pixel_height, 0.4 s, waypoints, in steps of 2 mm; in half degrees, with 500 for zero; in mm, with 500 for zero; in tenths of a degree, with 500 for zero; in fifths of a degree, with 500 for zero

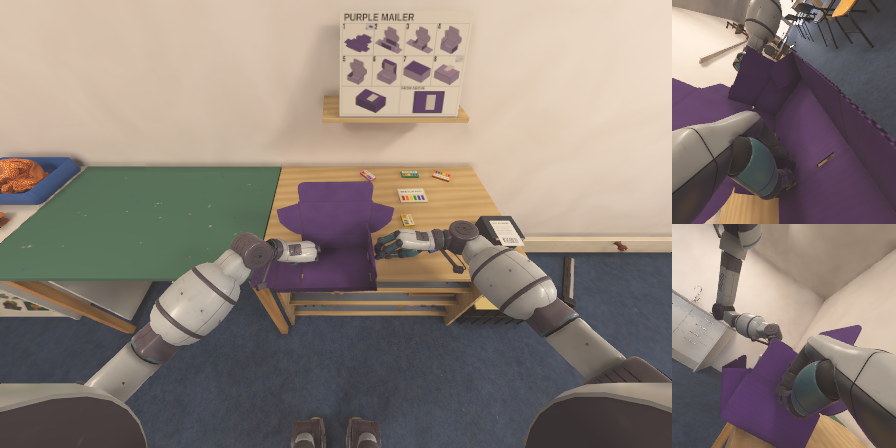R 147 652 415, -71 71 2, -70 -71 2, 0, tips 20 53 152, 29 64 154, 6 60 152. L -103 717 449, 4 89 46, -98 12 -15, 0, tips 24 -49 152, 31 -66 154, 7 -64 154. Base. Head 0 50. Camera 1543, 0 77 64, 100 0 0

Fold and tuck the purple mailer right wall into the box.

R383255447500499504500t503509495i501497497m500507500 L307258405499501501500t501472488i498519492m500509495 B500500500
